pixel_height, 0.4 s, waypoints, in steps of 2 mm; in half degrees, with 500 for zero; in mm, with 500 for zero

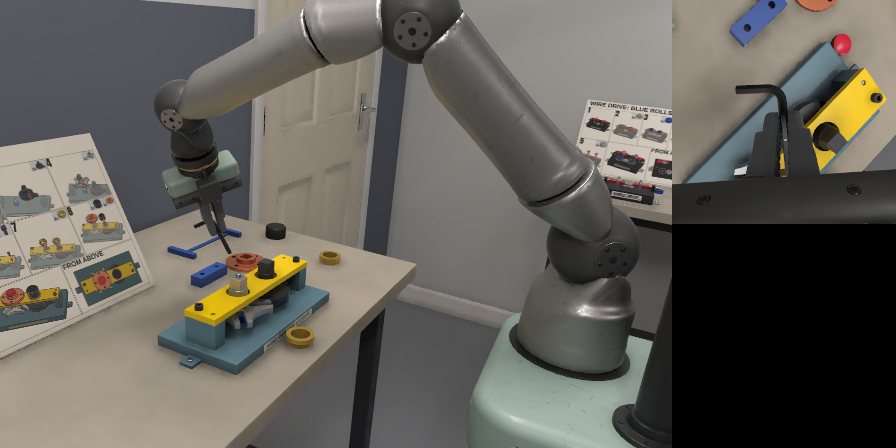R -175 347 936, 17 92 34, 86 -30 40, 6. Camera 1360, 3 33 94, 100 -8 0

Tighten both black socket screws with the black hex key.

R185227506467530521494
